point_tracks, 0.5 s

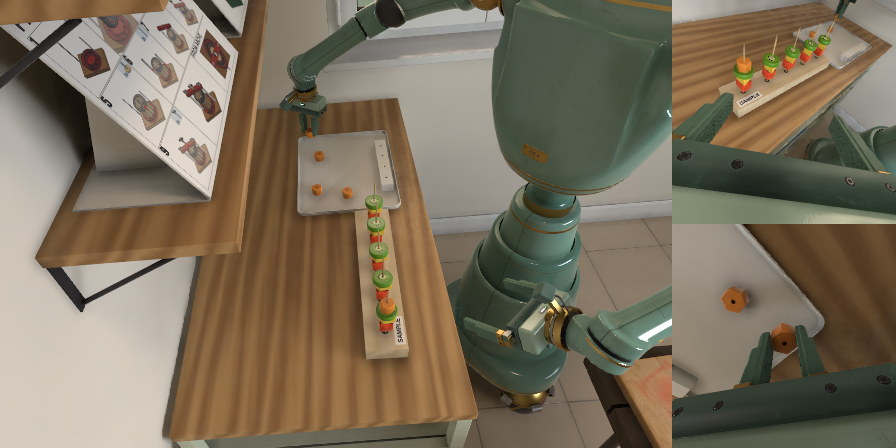R -82 -294 1524, 6 69 72, -88 -31 36, 27. L 279 144 875, -58 -13 81, 73 -52 44, 110. Camera 1719, -6 -69 -72
0: (305.1, 95.3, 1.438)
1: (315.3, 130.8, 1.516)
2: (302.5, 127.2, 1.533)
10: (553.2, 322.8, 0.778)
11: (511.3, 282.2, 0.903)
12: (468.3, 325.3, 0.846)

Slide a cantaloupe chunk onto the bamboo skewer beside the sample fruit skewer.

0: (311.7, 101.4, 1.341)
1: (321.4, 139.8, 1.416)
2: (309.8, 134.5, 1.438)
10: (553.2, 323.0, 0.778)
11: (511.3, 282.4, 0.903)
12: (468.4, 325.5, 0.846)
